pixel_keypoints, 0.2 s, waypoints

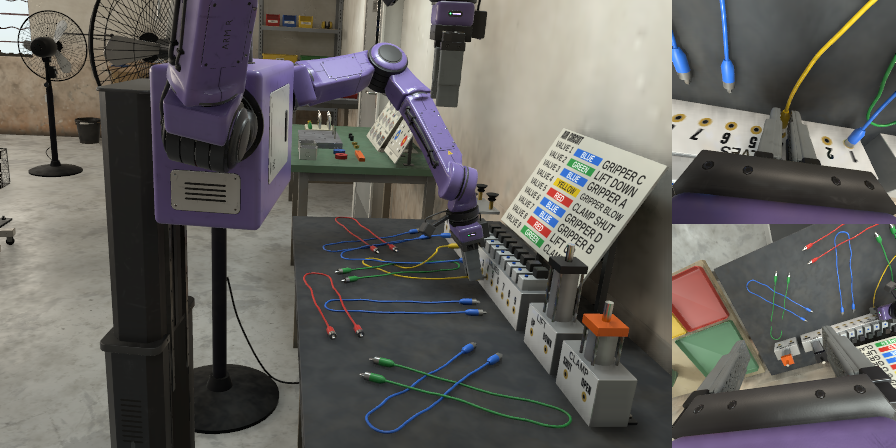R 153 -185 891, -5 95 30, 8 -30 95, 94. L 302 107 1378, 23 92 31, -8 -30 95, 12. Base. Camera 541, 5 -95 -30

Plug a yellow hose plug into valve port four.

R615173500 L628496501635568497638574505
